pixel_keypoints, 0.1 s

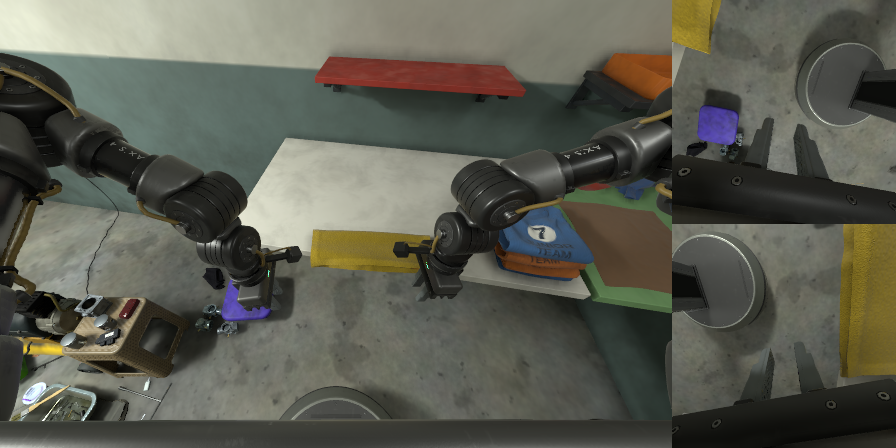R 193 152 555, -10 66 74, -6 -75 66, 26. L -137 168 545, 17 64 75, 6 75 -66, 26. Base. Head 0 49. Camera 1391, 0 -66 -75

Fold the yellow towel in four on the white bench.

R604553503585609502579583502 L417570502438624502440595502 B500500500
